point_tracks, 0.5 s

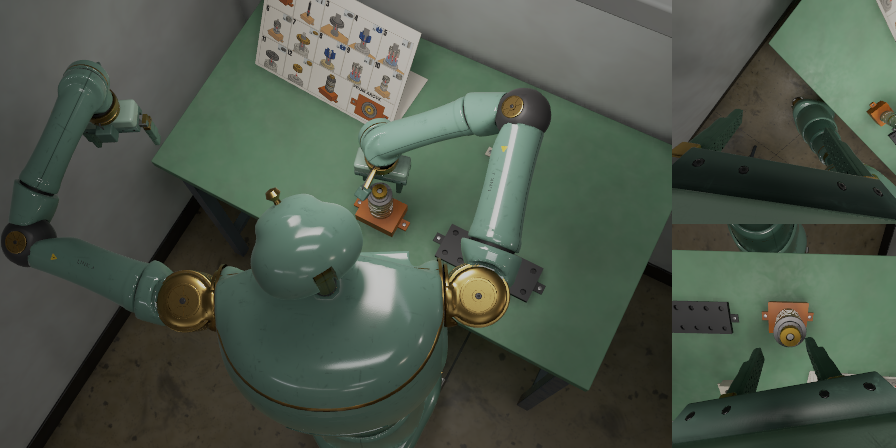R 105 -88 1621, 9 33 94, -96 -22 17, 58. L -420 -170 1484, 9 33 94, 100 -3 -9, 110. Base. Camera 2548, -9 -33 -94
0: (381.2, 160.2, 1.509)
1: (400.4, 186.5, 1.615)
2: (365.7, 179.0, 1.628)
10: (102.9, 110.0, 1.372)
11: (157.5, 137.1, 1.479)
12: (94.6, 140.0, 1.490)
base: (0.000, 0.000, 0.000)

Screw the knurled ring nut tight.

0: (436.0, 159.7, 1.471)
1: (452.1, 186.9, 1.577)
2: (416.1, 179.2, 1.590)
10: (103.2, 110.1, 1.371)
11: (157.8, 137.2, 1.478)
12: (94.9, 140.0, 1.489)
base: (0.000, 0.000, 0.001)
